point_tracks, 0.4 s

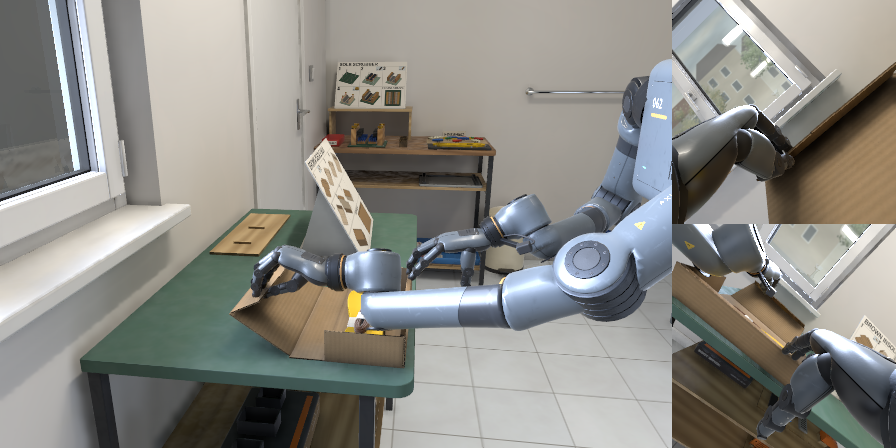R 213 120 1101, -35 88 33, -93 -36 -2, 96, tips 17 -13 122, 29 103 124, 6 107 124, -18 107 121. L -130 118 973, -71 62 33, 66 75 0, 0, tips 17 -39 123, 24 -54 126, 6 -54 125, -13 -50 122. Base. Camera 489, -1 -96 -29
0: (461.7, 230.1, 1.062)
1: (463.2, 290.5, 1.102)
2: (411.3, 270.6, 1.100)
3: (0.017, -0.013, 0.122)
4: (0.029, 0.103, 0.124)
5: (0.006, 0.107, 0.124)
6: (-0.018, 0.107, 0.121)
10: (310.1, 247.6, 0.934)
11: (268.1, 291.1, 0.973)
12: (260.9, 282.9, 0.973)
13: (0.017, -0.039, 0.123)
14: (0.024, -0.054, 0.126)
15: (0.006, -0.054, 0.125)
16: (-0.013, -0.050, 0.122)
base: (0.000, 0.000, 0.000)

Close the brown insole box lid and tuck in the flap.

0: (457.5, 238.6, 1.067)
1: (462.3, 297.0, 1.108)
2: (413.2, 282.4, 1.108)
4: (0.028, 0.090, 0.127)
5: (0.006, 0.093, 0.127)
6: (-0.018, 0.107, 0.120)
10: (312.0, 231.6, 0.927)
11: (272.0, 277.8, 0.967)
12: (264.5, 269.9, 0.967)
13: (0.022, -0.070, 0.106)
14: (0.022, -0.031, 0.115)
15: (0.006, -0.042, 0.119)
16: (-0.013, -0.043, 0.118)
